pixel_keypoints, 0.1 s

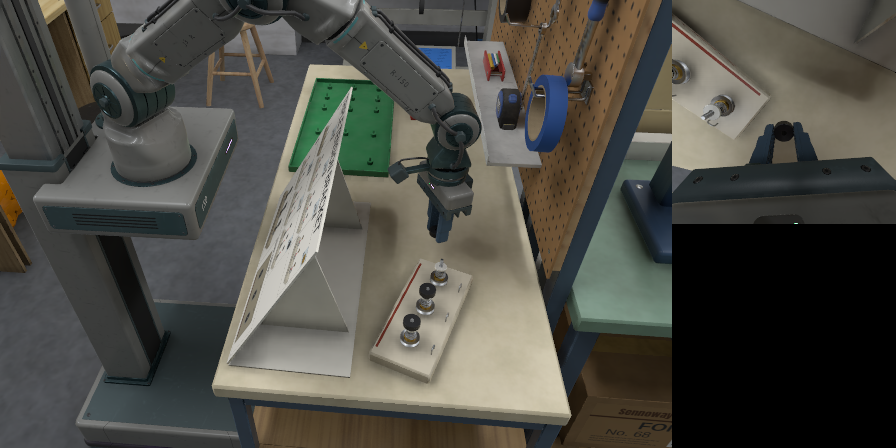R 184 10 983, 1 75 66, -32 -63 71, 24. Base. Camera 1546, -1 -75 -66

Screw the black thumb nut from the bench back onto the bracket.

R610423478608511488594500472 B500500500
